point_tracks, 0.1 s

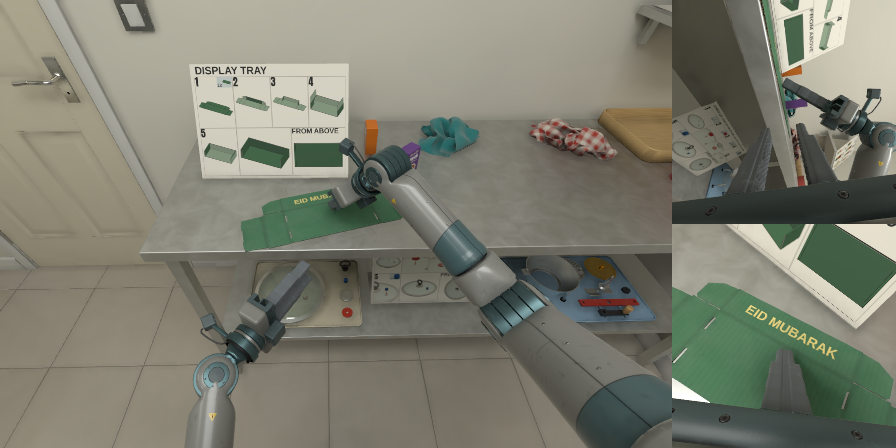R -5 -53 849, -39 20 90, 78 -45 44, 0. L -70 109 716, 53 -61 59, 0 -70 -71, 35. Base. Head 0 46. Camera 1451, 0 -70 -72
0: (353.6, 188.9, 0.741)
1: (330.0, 204.1, 0.844)
2: (336.0, 200.8, 0.853)
10: (267.3, 315.1, 0.645)
11: (302.0, 265.0, 0.696)
12: (303.8, 279.9, 0.736)
base: (0.000, 0.000, 0.000)
head: (-0.001, 0.800)

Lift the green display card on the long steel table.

0: (353.6, 193.6, 0.738)
1: (330.0, 208.5, 0.842)
2: (336.0, 205.1, 0.850)
10: (267.2, 314.9, 0.645)
11: (301.9, 264.9, 0.697)
12: (303.7, 279.8, 0.736)
